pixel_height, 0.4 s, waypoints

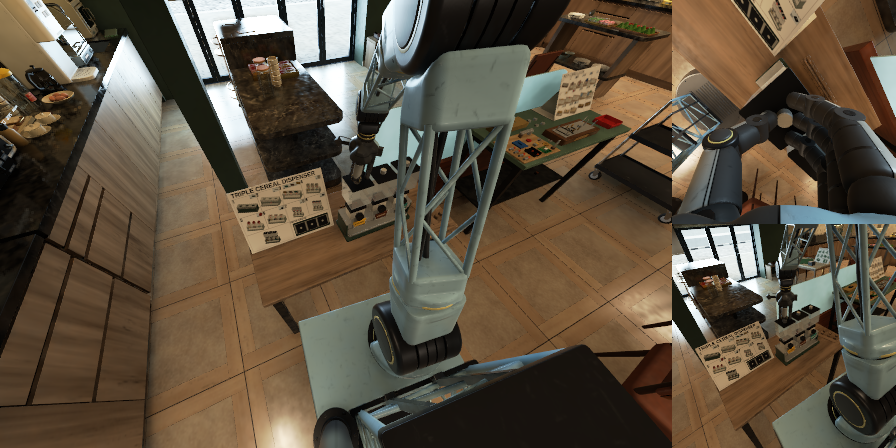R 89 590 671, -4 100 8, 32 -6 94, 18, tips 0 -21 176, 30 12 176, 0 21 179, -30 13 176. Base. Camera 937, 0 80 60, 100 0 0

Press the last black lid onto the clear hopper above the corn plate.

R358176339500500500485t500509497i500500500m500485495r500499500 B500500500
